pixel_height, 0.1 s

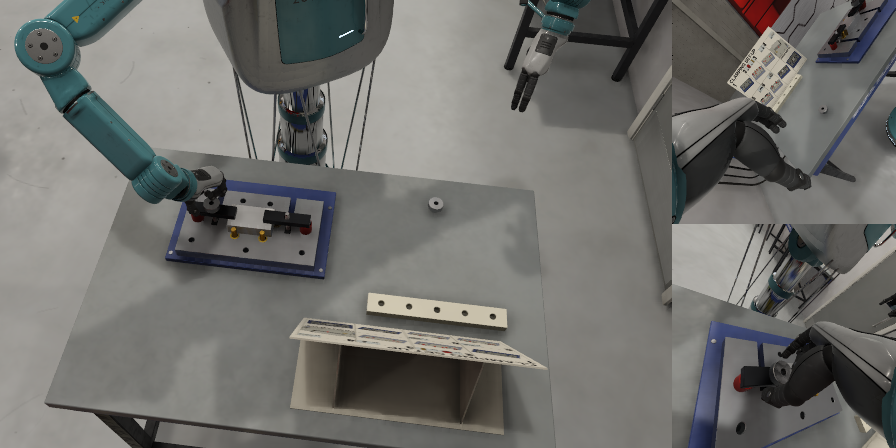R -239 1074 746, -2 100 1, 68 0 73, 38, tips 16 11 124, 15 83 125, 6 44 74. L 448 921 956, 1 100 0, 41 0 91, 83, tips 15 2 125, 21 -95 126, 4 -96 125. Base. Camera 1180, 3 84 54, 100 -4 0

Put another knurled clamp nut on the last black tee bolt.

R207197122500501500503t499498500i500502500m500500500 L523089259500500500499t500500500m500500500 B500500500
